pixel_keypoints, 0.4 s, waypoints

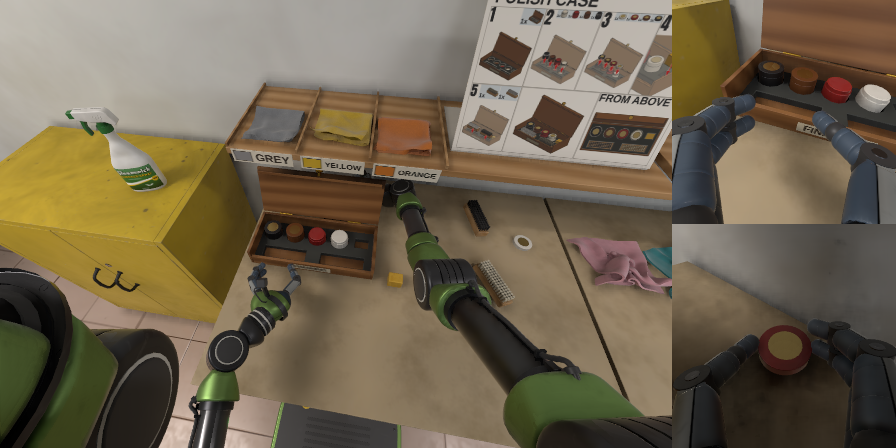R 60 -153 984, -38 -44 81, 87 -47 15, 48, tips 0 -33 146, 12 31 146, -12 33 147. L -158 121 707, -7 -56 82, 100 -7 4, 56, tips 0 37 145, 12 -36 147, -12 -36 147. Base. Camera 1531, 0 -59 -80

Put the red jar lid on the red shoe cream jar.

R531454499508442500522432498t500502500i500500500m500497499 L434622500453565500428568501t500499500i500500500m500500500 B500500500
